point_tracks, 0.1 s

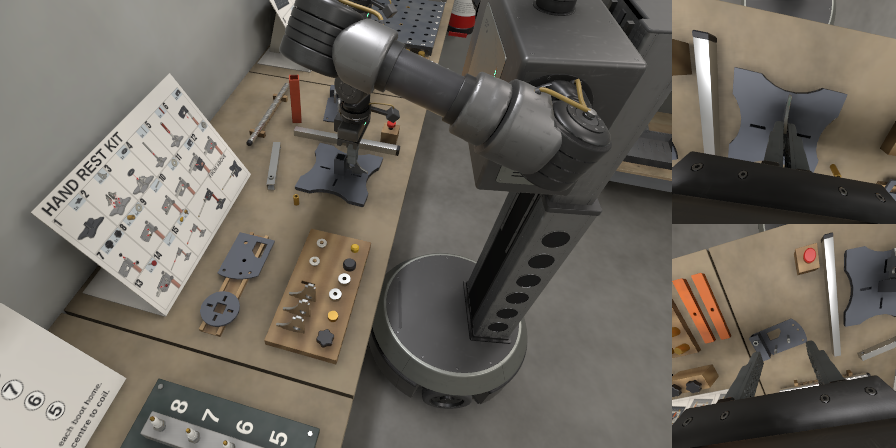R 52 -447 1132, -1 64 77, -28 73 -62, 60. L 41 -164 1054, -1 64 77, -33 72 -61, 5. Base. Camera 771, 1 -64 -77
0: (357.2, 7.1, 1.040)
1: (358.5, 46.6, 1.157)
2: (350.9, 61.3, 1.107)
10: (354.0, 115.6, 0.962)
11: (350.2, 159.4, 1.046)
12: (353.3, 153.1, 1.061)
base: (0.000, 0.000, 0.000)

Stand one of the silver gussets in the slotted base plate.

0: (357.2, 7.1, 1.040)
1: (358.5, 46.6, 1.157)
2: (350.9, 61.4, 1.107)
10: (354.0, 116.7, 0.964)
11: (350.4, 159.8, 1.050)
12: (353.0, 154.6, 1.062)
